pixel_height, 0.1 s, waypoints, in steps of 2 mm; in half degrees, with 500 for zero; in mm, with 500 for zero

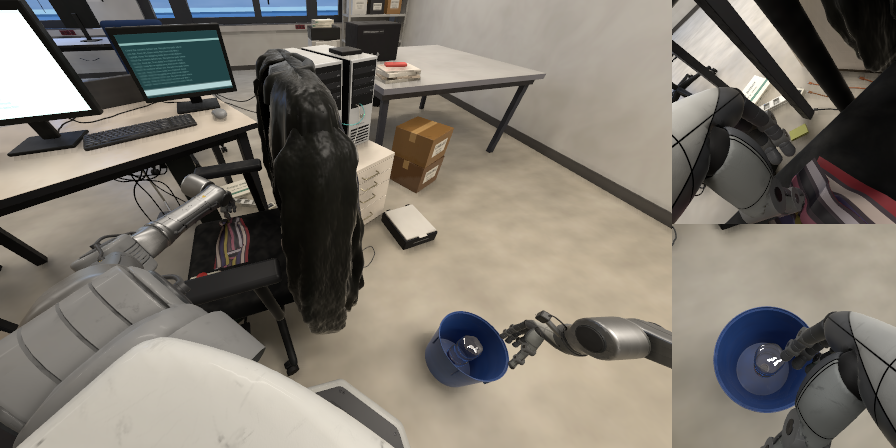R 489 700 187, -46 86 -23, 53 47 71, 91, tips 10 -3 134, 25 105 136, 7 105 136, -11 105 132. L -454 661 703, 1 100 -5, 11 -5 -99, 34, tips 14 -26 134, 25 -76 136, 6 -76 136, -11 -76 132. Camera 1178, 0 72 70, 100 0 0

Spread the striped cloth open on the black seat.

R508348239500500500499t500500500i500500500m500500500r500500500 L227211268504514501499t500500500i501500500m500500499r500500500
